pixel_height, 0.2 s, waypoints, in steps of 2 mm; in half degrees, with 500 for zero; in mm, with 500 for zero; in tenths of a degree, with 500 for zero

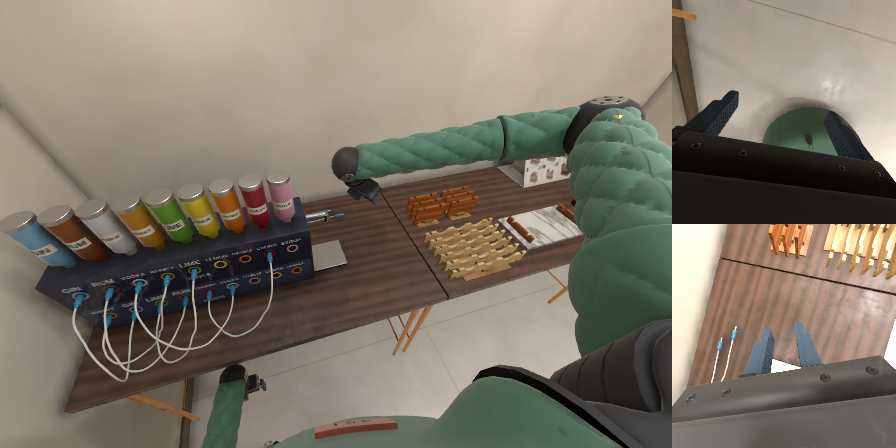R 112 547 639, 38 85 37, 68 1 -73, 28. L -342 1184 216, 0 100 0, 96 0 28, 110. Base. Camera 1613, 0 72 69, 100 0 0

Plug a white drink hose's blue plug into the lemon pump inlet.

R370191526500511500500 L248391215500500500500 B500500500
